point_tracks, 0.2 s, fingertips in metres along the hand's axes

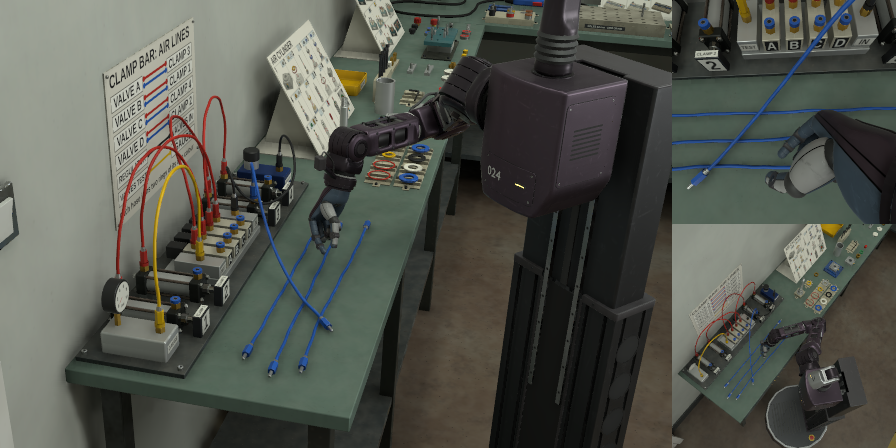R -16 42 1779, 17 93 -32, -62 35 70, 10, tips 13 23 104, 13 55 105, 5 36 63, -8 34 56, -18 33 50. Base. Camera 924, 3 -89 -45
0: (317.1, 188.1, 1.817)
1: (331.9, 242.0, 1.769)
2: (322.3, 247.2, 1.790)
3 thumb: (0.013, 0.023, 0.104)
4 index: (0.013, 0.055, 0.105)
5 middle: (0.005, 0.036, 0.063)
6 ring: (-0.008, 0.034, 0.056)
7 little: (-0.018, 0.033, 0.050)
base: (0.000, 0.000, 0.000)

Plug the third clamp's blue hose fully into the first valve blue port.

0: (305.4, 207.3, 1.790)
1: (329.7, 255.9, 1.730)
2: (322.4, 263.9, 1.752)
4 index: (0.012, 0.056, 0.106)
7 little: (-0.018, 0.033, 0.049)
